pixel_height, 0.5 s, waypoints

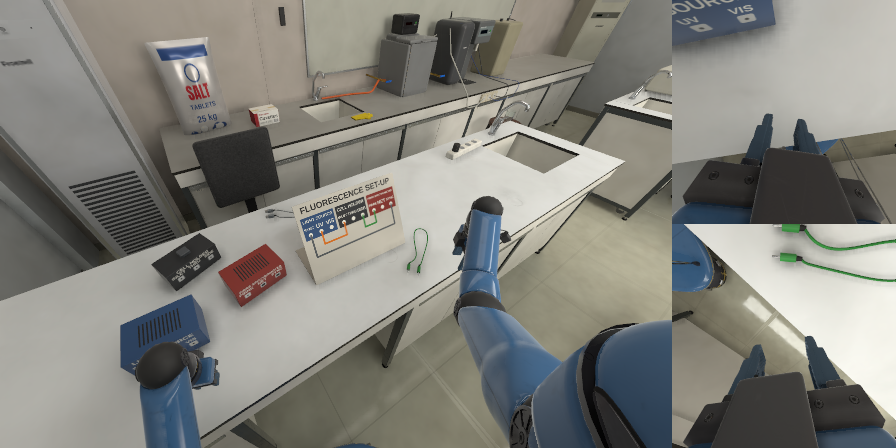R 425 688 551, 0 100 -1, 7 1 100, 56. L -321 718 192, -5 99 15, 98 2 20, 31. Base. Head -11 43. Camera 801, 0 69 73, 100 0 0

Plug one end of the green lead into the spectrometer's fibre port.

R432259078500426500488 L206380083499500500500
